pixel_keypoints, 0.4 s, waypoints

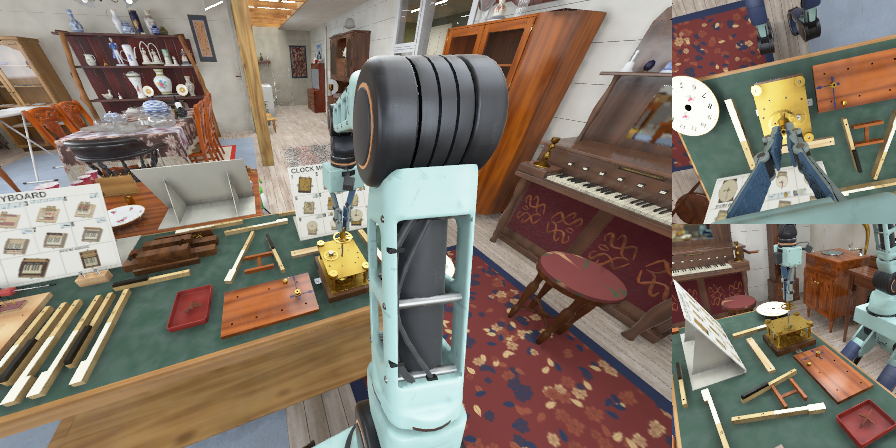R 19 0 656, 0 81 58, -93 22 -30, 9. Base. Camera 602, 0 -81 -58

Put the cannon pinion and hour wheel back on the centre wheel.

R506445504509499501503501505 B500500500
